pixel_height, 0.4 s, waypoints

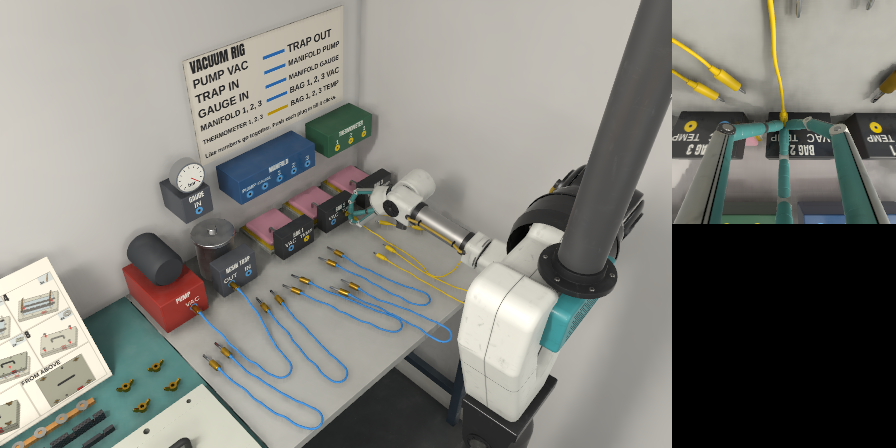R 47 1060 1311, -51 69 51, -86 -36 -37, 3, tips 0 -8 198, 8 5 198, -5 3 198. Base. Camera 1101, 0 64 77, 100 0 0

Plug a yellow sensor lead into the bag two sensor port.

R352212040501499500522t500489501i509505501m489507501 B500500500
